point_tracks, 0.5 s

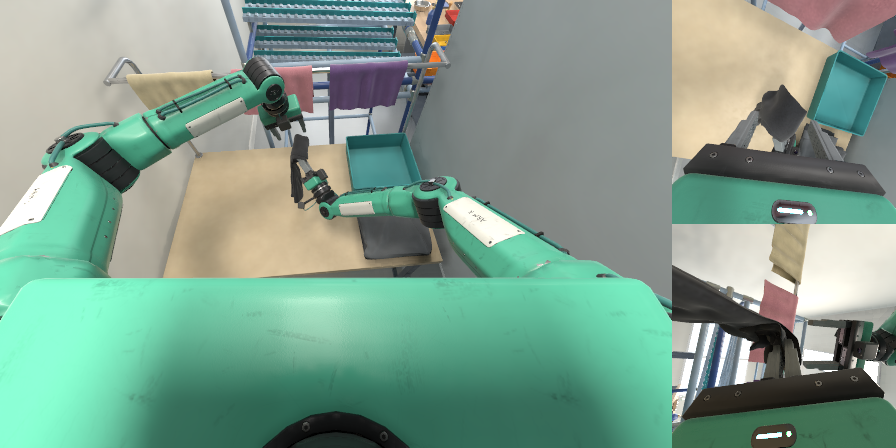R -126 -233 781, -54 -84 -5, -25 22 -94, 4. L -145 -295 717, 9 15 98, 96 -29 -4, 74. Base. Head 0 62. Camera 900, 0 -47 -89
0: (317.5, 185.3, 0.787)
1: (300.2, 156.3, 0.793)
2: (297.4, 155.9, 0.770)
10: (276.7, 105.8, 0.599)
11: (303.7, 126.3, 0.715)
12: (276.0, 135.4, 0.719)
base: (0.000, 0.000, 0.000)
head: (-0.001, 1.082)

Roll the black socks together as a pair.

0: (317.6, 185.3, 0.787)
1: (300.1, 156.2, 0.791)
2: (297.7, 155.9, 0.772)
10: (295.7, 111.2, 0.625)
11: (314.2, 133.0, 0.747)
12: (285.8, 133.4, 0.742)
head: (-0.002, 1.082)
